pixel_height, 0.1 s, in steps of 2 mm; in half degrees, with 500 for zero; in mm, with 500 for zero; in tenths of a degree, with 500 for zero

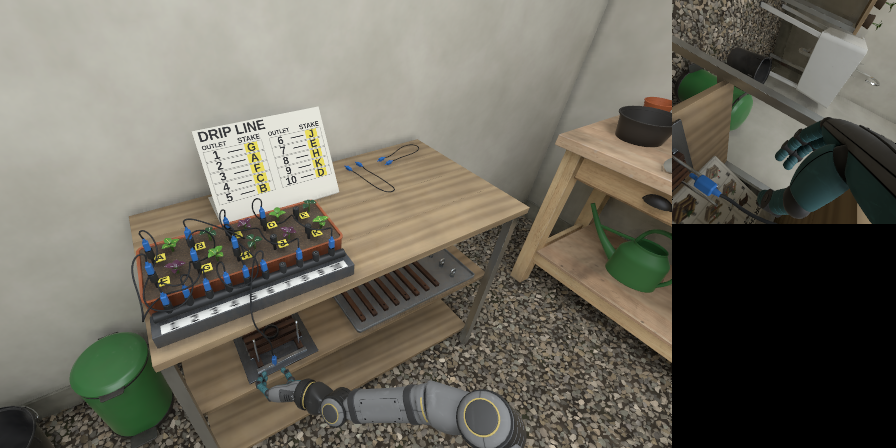R -154 863 462, -35 38 86, -93 0 -38, 34, tips 12 16 104, 18 63 105, 3 63 105. Base. Camera 1544, 0 63 78, 100 0 0

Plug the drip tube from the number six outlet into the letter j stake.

R271372331500521498503t500498500i500500500m500500500 B500500500
